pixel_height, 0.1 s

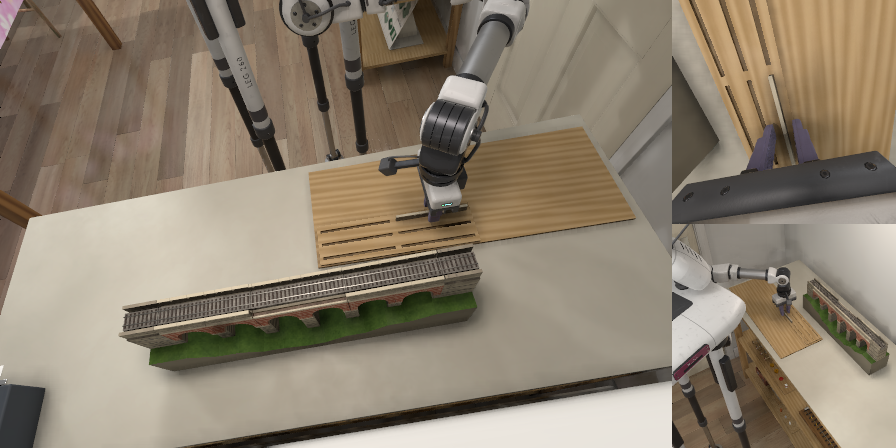R 111 636 369, 0 100 0, -12 1 99, 25. Base. Camera 670, -10 87 48, 99 12 0

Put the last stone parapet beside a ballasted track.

R431208034500500500498 B500500500
